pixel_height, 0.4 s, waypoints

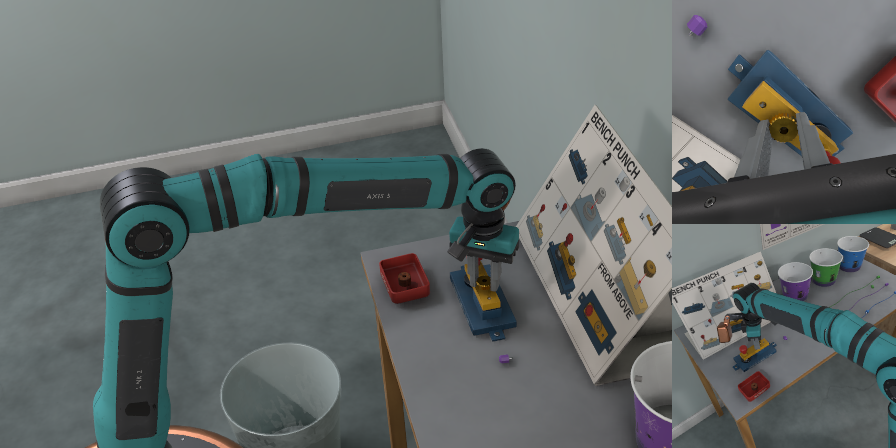R 139 1159 1242, 0 100 0, -91 0 41, 27. Camera 1228, -7 63 78, 99 11 0

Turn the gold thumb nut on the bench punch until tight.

R484280070500618499473
